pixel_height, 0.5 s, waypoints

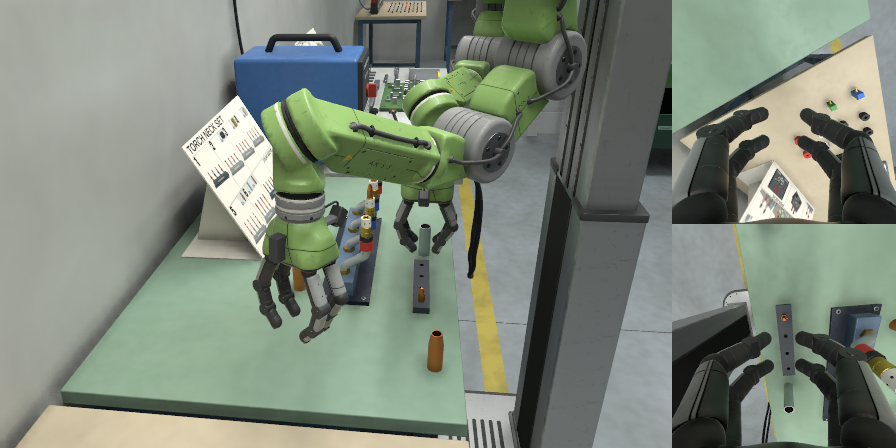R 151 517 941, 0 100 1, -98 0 19, 26, tips 19 -21 147, 18 21 146, -18 21 147, -18 -21 146. L -59 451 617, -5 100 -6, 79 0 -61, 34, tips 18 25 147, 18 -25 146, -18 -25 146, -18 25 146. Base. Camera 652, -1 45 89, 100 3 0

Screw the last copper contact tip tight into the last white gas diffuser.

R422288029499497500499t500500500i500501500m500500500r500501500 L299319201t500500500i500500500m500501500r500499500 B500500500
